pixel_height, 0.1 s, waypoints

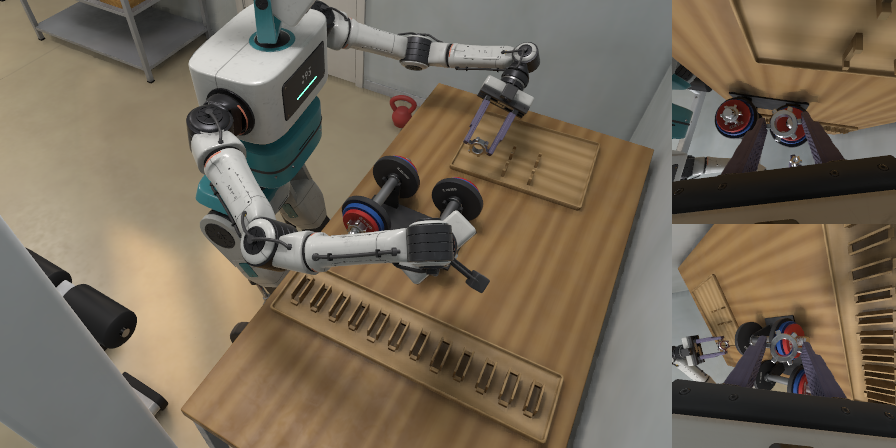R 191 780 596, 26 79 55, -73 53 -43, 55. L 353 875 1012, -49 52 -70, 87 27 -42, 55. Base. Camera 988, -1 76 65, 100 1 0

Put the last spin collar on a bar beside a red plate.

R442251208500500500490 L478143114500500500490 B500500463
